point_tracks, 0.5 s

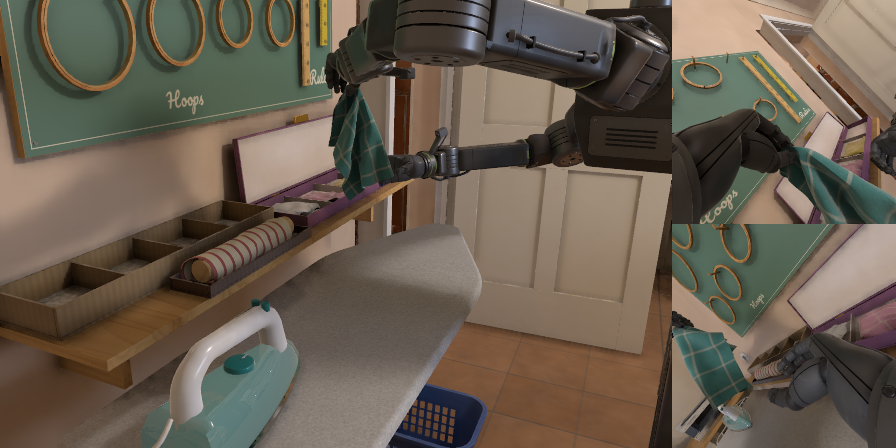R 119 -117 1272, -30 32 -90, -95 -9 29, 25, tips 12 21 104, 17 58 105, 3 58 105, -11 59 102, -23 61 92. L 25 -249 1078, -11 51 85, 13 86 -49, 0, tips 13 -37 104, 19 -47 106, 3 -44 105, -10 -40 102, -23 -41 92. Base. Camera 1366, 0 -95 -30
0: (400.7, 157.1, 1.379)
1: (399.7, 170.0, 1.265)
2: (379.4, 168.6, 1.279)
3: (0.012, 0.021, 0.104)
4: (0.017, 0.058, 0.105)
5: (0.003, 0.058, 0.105)
6: (-0.011, 0.059, 0.102)
7: (-0.023, 0.061, 0.092)
10: (358.1, 38.2, 0.975)
11: (349.2, 92.6, 1.073)
12: (347.7, 84.6, 1.083)
13: (0.013, -0.037, 0.104)
14: (0.019, -0.047, 0.106)
15: (0.003, -0.044, 0.105)
16: (-0.010, -0.040, 0.102)
17: (-0.023, -0.041, 0.092)
base: (0.000, 0.000, 0.000)

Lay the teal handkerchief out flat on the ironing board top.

0: (397.0, 164.5, 1.373)
1: (398.3, 171.2, 1.255)
2: (377.8, 170.3, 1.266)
6: (-0.011, 0.058, 0.102)
10: (354.7, 36.0, 0.980)
11: (352.3, 90.3, 1.079)
12: (351.9, 82.3, 1.089)
13: (0.013, -0.044, 0.101)
14: (0.017, -0.040, 0.103)
15: (0.003, -0.042, 0.104)
17: (-0.023, -0.042, 0.092)
